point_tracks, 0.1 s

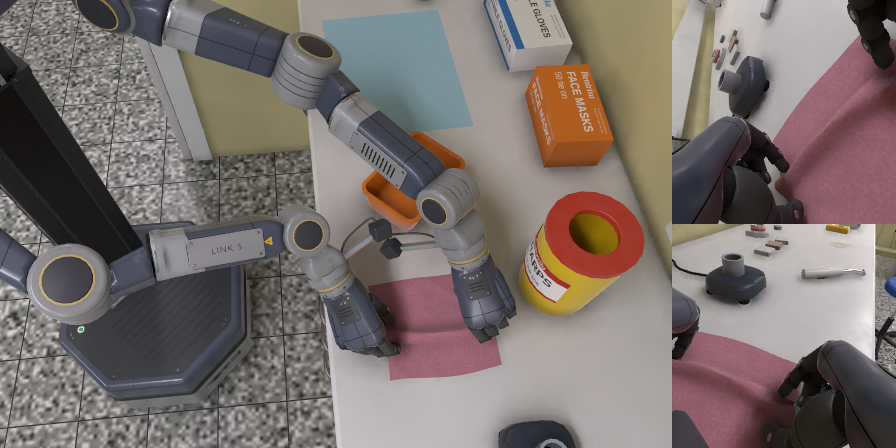R 88 172 917, 50 35 79, 17 86 -48, 17, tips 16 24 124, 15 69 125, 6 44 73, -9 40 65, -21 39 59. L 232 152 927, 35 41 84, -17 -86 49, 17, tips 14 -24 124, 15 -69 124, 6 -43 73, -10 -41 65, -21 -39 59. Camera 900, -1 -49 -87
0: (354.6, 315.2, 0.822)
1: (388.3, 321.0, 0.926)
2: (393.3, 343.4, 0.908)
3: (0.016, 0.024, 0.124)
4: (0.015, 0.069, 0.125)
5: (0.006, 0.044, 0.073)
6: (-0.009, 0.040, 0.065)
7: (-0.021, 0.039, 0.059)
10: (469.0, 295.2, 0.826)
11: (477.1, 307.4, 0.936)
12: (483.8, 329.2, 0.918)
13: (0.014, -0.024, 0.124)
14: (0.015, -0.069, 0.124)
15: (0.006, -0.043, 0.073)
16: (-0.010, -0.041, 0.065)
17: (-0.021, -0.039, 0.059)

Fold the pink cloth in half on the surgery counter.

0: (354.6, 314.3, 0.825)
1: (389.0, 324.9, 0.926)
2: (391.9, 338.0, 0.915)
3: (0.016, 0.034, 0.122)
4: (0.017, 0.059, 0.123)
5: (0.006, 0.044, 0.071)
6: (-0.010, 0.040, 0.063)
7: (-0.020, 0.039, 0.056)
10: (468.5, 293.3, 0.829)
11: (478.0, 310.6, 0.936)
12: (481.6, 322.3, 0.926)
13: (0.015, -0.036, 0.122)
14: (0.016, -0.058, 0.122)
15: (0.006, -0.043, 0.071)
16: (-0.010, -0.041, 0.063)
17: (-0.020, -0.039, 0.056)
